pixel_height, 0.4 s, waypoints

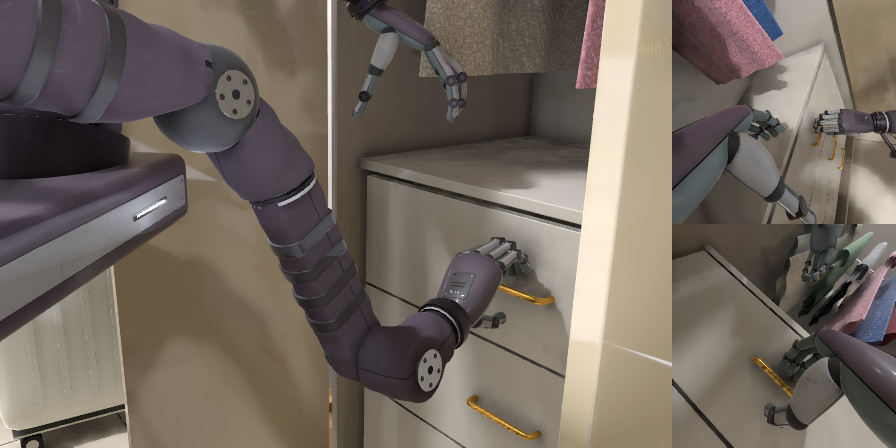R 231 348 855, 68 40 61, 14 -90 42, 50, tips 15 10 139, 21 74 141, 4 75 140, -12 75 136, -27 78 121. L 99 105 946, 0 100 0, -99 0 16, 114, tips 15 24 137, 21 -109 141, 4 -109 140, -13 -110 136, -28 -111 118. Camera 419, 0 28 96, 100 0 0

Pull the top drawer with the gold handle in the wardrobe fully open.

R501308047500500500499t500500500i500500500r500501500l500500500 L404111314500500500500
